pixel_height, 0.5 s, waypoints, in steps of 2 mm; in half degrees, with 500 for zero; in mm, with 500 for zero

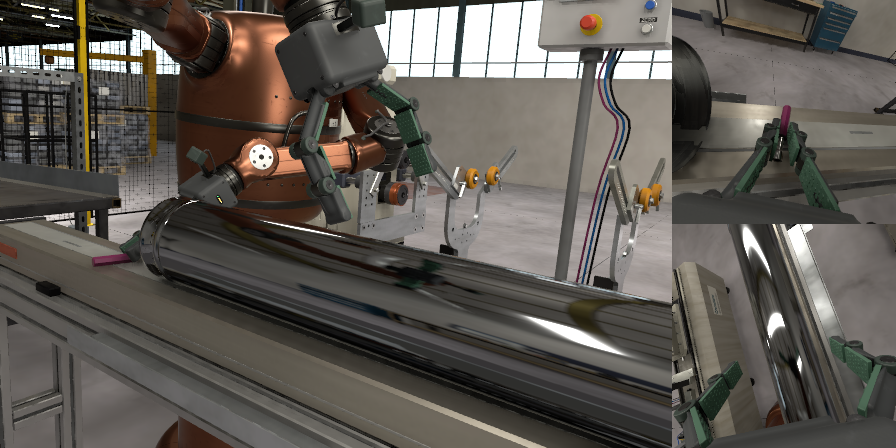R 59 81 584, 43 90 -5, -64 27 -72, 138. L -322 241 926, -66 54 -52, -62 0 79, 15. Camera 1115, 1 19 98, 100 -6 0

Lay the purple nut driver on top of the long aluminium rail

R387195517 L136247437500500500529
